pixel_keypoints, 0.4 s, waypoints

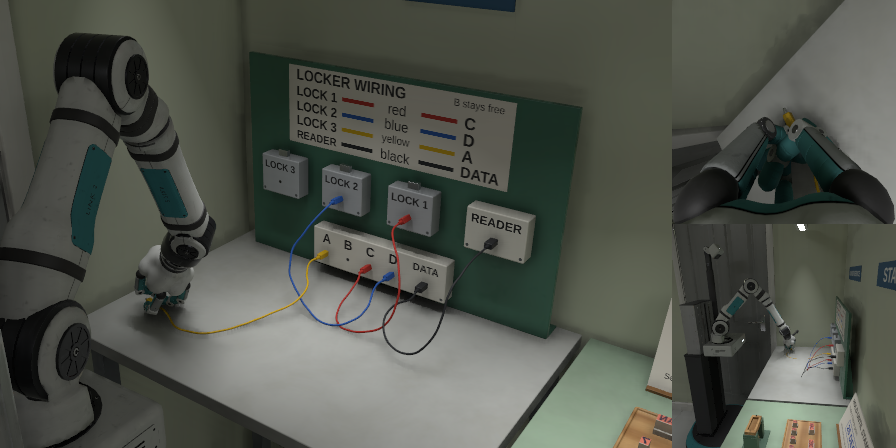R -370 136 1521, -47 47 75, 50 84 -21, 33, tips 0 20 121, -21 6 83, 16 22 147, -15 22 147, 11 14 100. Base. Camera 788, 1 -91 -41

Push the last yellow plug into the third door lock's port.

R334562500311585499320615500t500507488i501501509m495494500r504494499l506496495 B500500500
